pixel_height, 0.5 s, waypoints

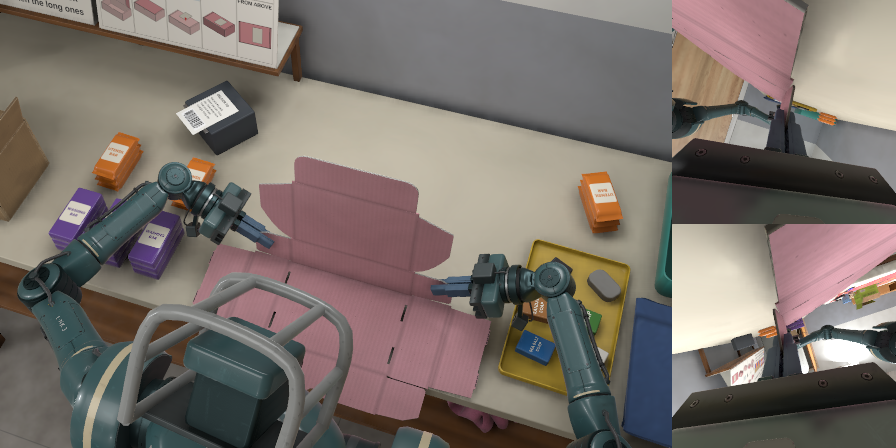R 152 1227 685, -89 40 20, -27 -11 -96, 2. L -166 1227 794, 83 41 -38, 37 11 92, 2. Base. Camera 1305, -2 83 56, 100 3 0

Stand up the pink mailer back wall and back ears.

R435290077556457471498 L268243077561544488498 B500500500
